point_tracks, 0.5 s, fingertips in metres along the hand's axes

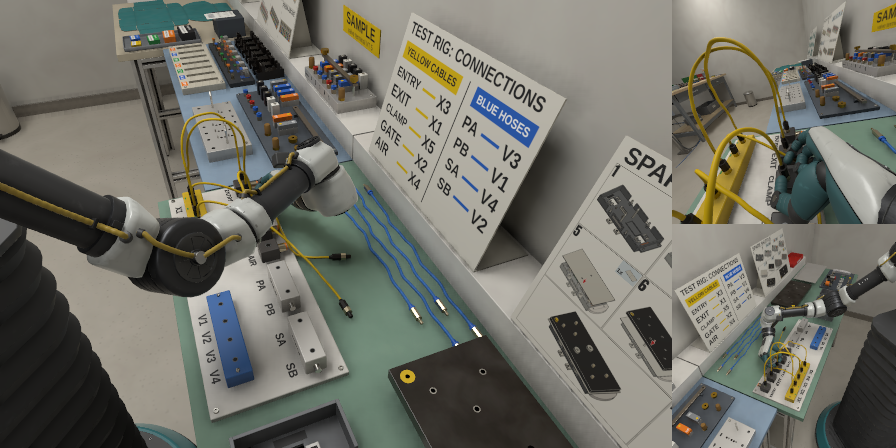R -173 -35 953, -76 51 39, -9 -69 72, 8, tips 18 30 107, 18 63 108, 6 44 72, -10 41 63, -21 39 58. Base. Camera 1480, 0 -77 -64
0: (292.9, 173.3, 0.906)
1: (249.8, 210.6, 0.942)
2: (250.3, 201.4, 0.963)
3 thumb: (0.018, 0.030, 0.107)
4 index: (0.018, 0.063, 0.108)
5 middle: (0.006, 0.044, 0.072)
6 ring: (-0.010, 0.041, 0.063)
7 little: (-0.021, 0.039, 0.058)
base: (0.000, 0.000, 0.000)

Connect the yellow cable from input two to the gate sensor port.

0: (306.9, 136.5, 0.857)
1: (273.0, 186.8, 0.902)
2: (272.2, 177.9, 0.924)
3 thumb: (0.018, 0.029, 0.106)
4 index: (0.018, 0.064, 0.108)
5 middle: (0.006, 0.044, 0.074)
6 ring: (-0.010, 0.040, 0.065)
7 little: (-0.021, 0.039, 0.059)
